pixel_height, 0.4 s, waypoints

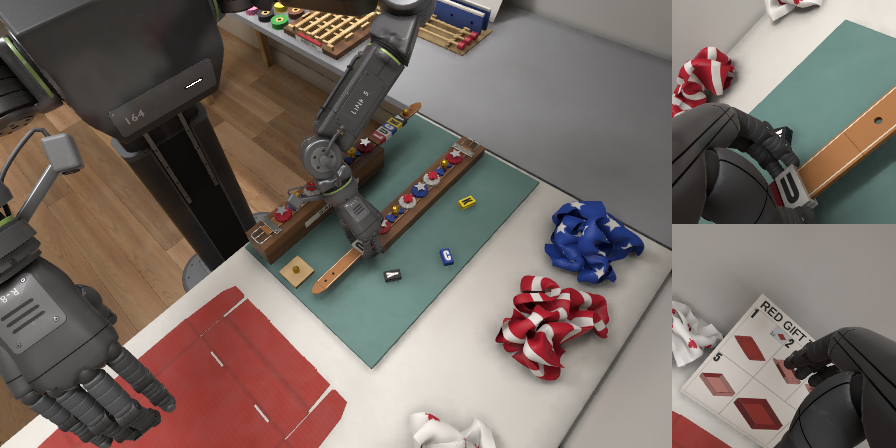R -199 322 91, 0 100 0, 67 0 -74, 81, tips 13 -10 103, 18 89 104, 3 89 105, -11 90 102, -24 88 86. L -15 678 397, 0 100 0, -70 0 72, 28, tips 13 -19 105, 21 -60 105, 5 -59 106, -8 -35 49, -18 -34 45. Base. Camera 723, -8 83 55, 100 9 0

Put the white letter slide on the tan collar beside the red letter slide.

R130359401 L359245045500500500504t500503500i500498500m500498500r500500499l500499500 B500500500
